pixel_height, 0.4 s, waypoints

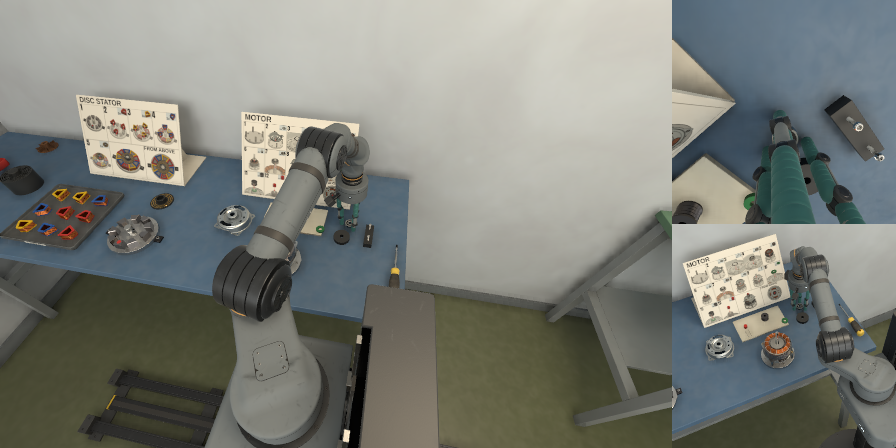R 49 800 696, 0 100 0, 99 0 -13, 42. Base. Camera 815, 0 76 65, 100 0 0

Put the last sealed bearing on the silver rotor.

R349221015500500500473 B500500500
